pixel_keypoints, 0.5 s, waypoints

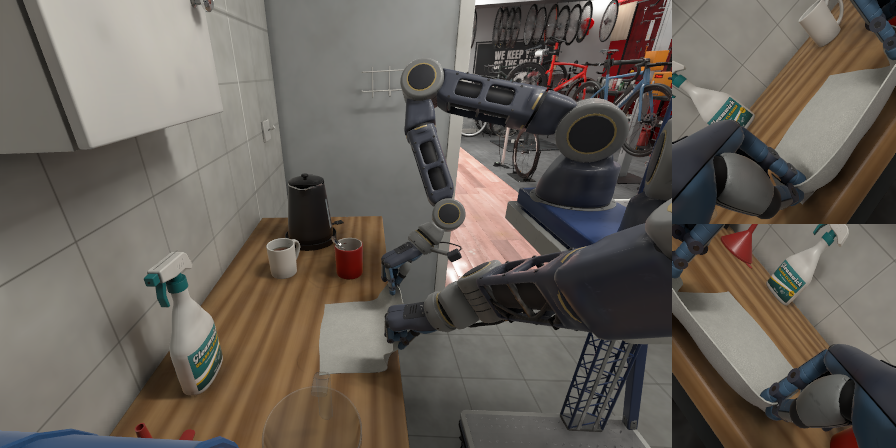R 133 155 777, -12 95 29, -98 -7 -18, 0, tips 9 38 104, 20 39 104, 5 38 53, -8 36 47. L 117 223 628, -10 83 56, 95 25 -20, 0, tips 7 -31 103, 16 -34 102, 5 -38 53, -8 -36 47. Camera 531, -5 -91 -42

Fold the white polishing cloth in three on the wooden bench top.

R576523494563593496555591494t505511497i496491496m500500500r500499501 L587603493570670495559664493t507492498i500507497m500500500r500500500
